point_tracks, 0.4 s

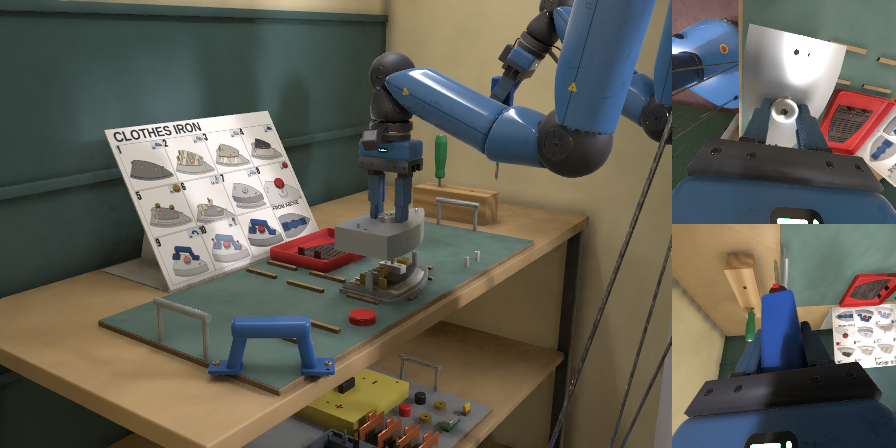R 340 -256 1513, -46 78 44, -44 23 -87, 46. L 89 -19 1194, -1 97 26, -81 -15 56, 37. Base. Camera 427, 1 -97 -26
0: (528.1, 51.9, 1.460)
1: (499.4, 100.6, 1.541)
2: (491.6, 103.2, 1.484)
10: (390.1, 139.6, 1.163)
11: (373.8, 208.9, 1.210)
12: (403.1, 213.8, 1.178)
base: (0.000, 0.000, 0.000)

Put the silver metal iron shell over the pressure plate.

0: (528.3, 51.4, 1.459)
1: (499.0, 100.3, 1.536)
2: (492.4, 102.5, 1.488)
10: (394.4, 165.2, 1.180)
11: (387.1, 234.2, 1.216)
12: (397.5, 236.3, 1.204)
